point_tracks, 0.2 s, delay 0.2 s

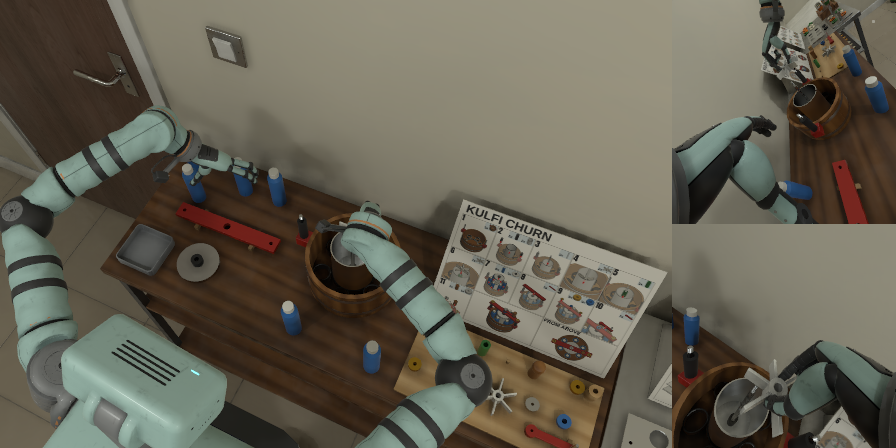R 47 9 1243, -21 40 89, 44 -78 45, 11, tips 13 22 104, 13 53 105, 5 38 53. L -240 -88 1287, 3 50 86, -100 6 0, 81, tips 13 26 94, 18 -105 94, 4 -105 95. Base. Camera 1352, -4 -50 -86
0: (373.2, 202.6, 1.135)
1: (354.5, 233.1, 1.236)
2: (360.8, 221.4, 1.250)
3: (0.013, 0.022, 0.104)
4: (0.013, 0.053, 0.105)
5: (0.005, 0.038, 0.053)
10: (211.7, 148.0, 1.184)
11: (200.3, 183.4, 1.287)
12: (246.9, 180.6, 1.287)
13: (0.013, 0.026, 0.094)
14: (0.018, -0.105, 0.094)
15: (0.004, -0.105, 0.095)
base: (0.000, 0.000, 0.000)

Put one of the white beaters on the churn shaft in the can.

0: (363.4, 195.5, 1.156)
1: (347.0, 223.9, 1.259)
2: (350.9, 216.4, 1.268)
3: (0.014, 0.033, 0.102)
4: (0.015, 0.042, 0.102)
5: (0.005, 0.037, 0.054)
10: (211.7, 147.9, 1.184)
11: (200.2, 183.4, 1.288)
12: (246.8, 180.5, 1.287)
13: (0.012, 0.026, 0.094)
14: (0.018, -0.106, 0.093)
